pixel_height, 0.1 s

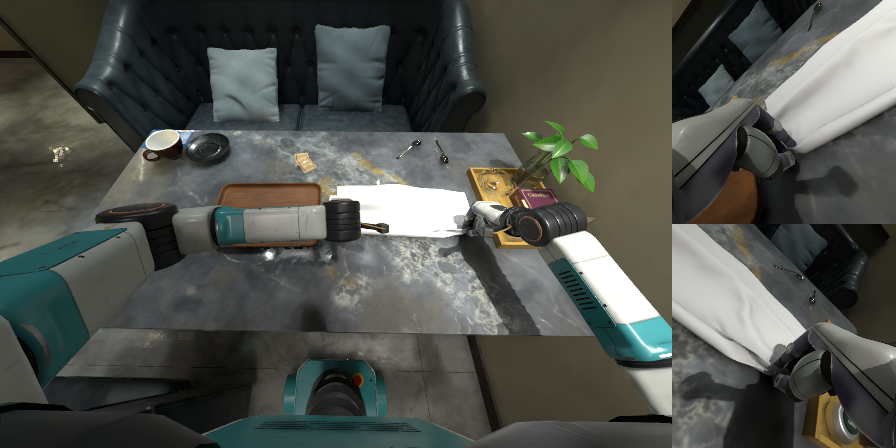R 371 540 318, -1 100 -1, -1 1 100, 0, tips 16 41 121, 25 53 120, 7 53 123, -8 29 64, -17 31 56. L 24 541 330, 0 100 0, 1 0 -100, 0, tips 16 -39 121, 25 -50 120, 7 -50 123, -7 -29 64, -17 -31 57. Camera 562, 0 85 53, 100 0 0

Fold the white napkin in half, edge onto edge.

R468228025500500500500t501512495i498493497m499493497r500499499l501500501 L344224024500500500500t501488495i497507497m499506497r500500499l501500501
